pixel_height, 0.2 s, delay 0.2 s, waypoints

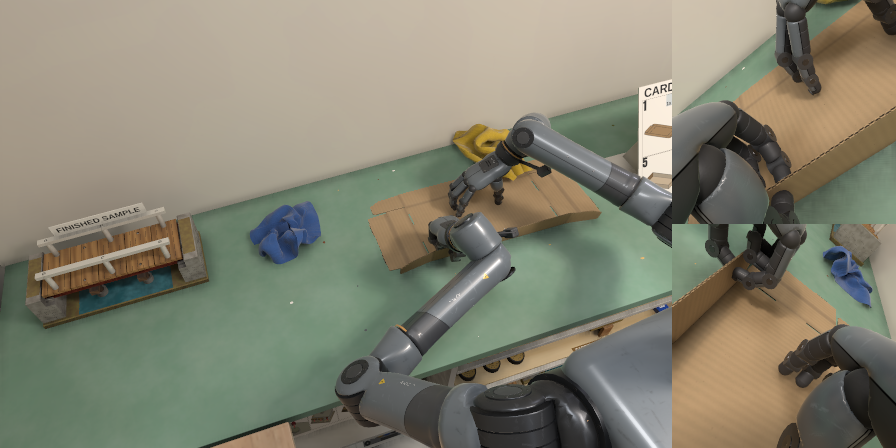R 279 1006 866, 0 100 -2, -98 0 -21, 88, tips 17 -6 124, 28 99 125, 6 99 125, -17 99 121. L 191 1004 729, 1 100 1, 32 0 -95, 0, tips 17 -35 107, 24 -50 109, 6 -44 73, -13 -40 64. Camera 1027, -5 77 63, 100 7 0

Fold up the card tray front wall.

R477203021502500500500t500500500i500500500m500501500r500500500 L448250023500500500501t501490496i499509495m500500496r500500495
